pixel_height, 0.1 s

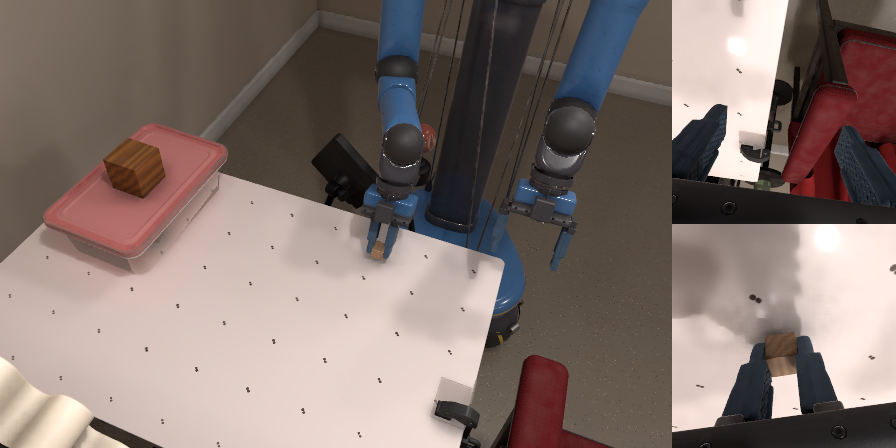R 115 850 734, -13 94 -31, 92 0 -38, 24. L 355 741 636, -15 92 -37, 93 0 -37, 94. Camera 881, 2 73 68, 100 -3 0

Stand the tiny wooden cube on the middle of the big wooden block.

R362236055500500500476 L523252141
